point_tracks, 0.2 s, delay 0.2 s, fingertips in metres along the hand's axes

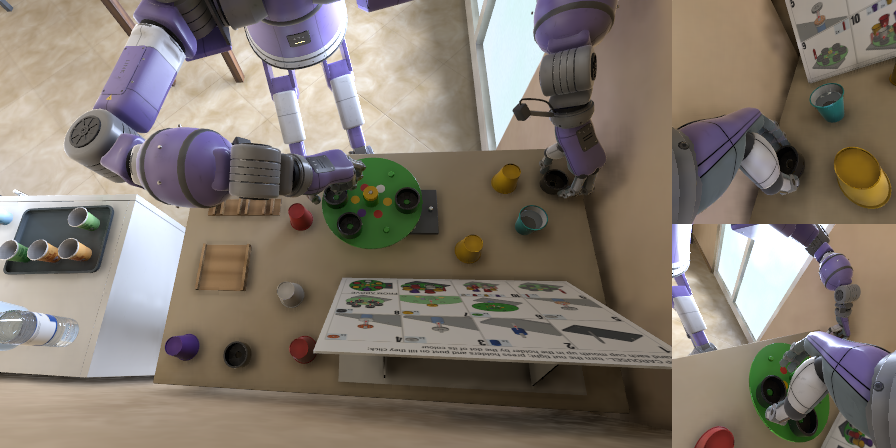R -4 -69 689, 13 35 93, 84 -53 8, 63, tips 15 8 125, 24 86 125, 7 86 125, -10 40 66. L 443 -88 729, 13 37 92, -52 -77 38, 41, tips 15 -18 124, 24 -73 125, 6 -74 125, -10 -40 65. Camera 721, -13 -37 -92
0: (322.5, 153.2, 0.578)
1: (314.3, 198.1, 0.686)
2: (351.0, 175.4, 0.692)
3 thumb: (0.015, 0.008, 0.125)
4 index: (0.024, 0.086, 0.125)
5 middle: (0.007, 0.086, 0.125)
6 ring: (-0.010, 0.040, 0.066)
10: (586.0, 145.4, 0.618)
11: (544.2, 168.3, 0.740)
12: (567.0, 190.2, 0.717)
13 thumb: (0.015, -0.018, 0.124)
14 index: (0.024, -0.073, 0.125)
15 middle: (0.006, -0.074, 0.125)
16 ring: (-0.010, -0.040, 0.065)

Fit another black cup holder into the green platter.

0: (293.7, 181.2, 0.541)
1: (285.9, 222.1, 0.652)
2: (333.4, 201.9, 0.653)
3 thumb: (0.015, 0.003, 0.125)
4 index: (0.024, 0.091, 0.125)
5 middle: (0.006, 0.091, 0.125)
10: (584.7, 138.8, 0.567)
11: (544.9, 166.5, 0.687)
12: (559.5, 185.8, 0.669)
13 thumb: (0.017, -0.038, 0.120)
14 index: (0.023, -0.063, 0.123)
15 middle: (0.006, -0.065, 0.123)
16 ring: (-0.010, -0.040, 0.060)
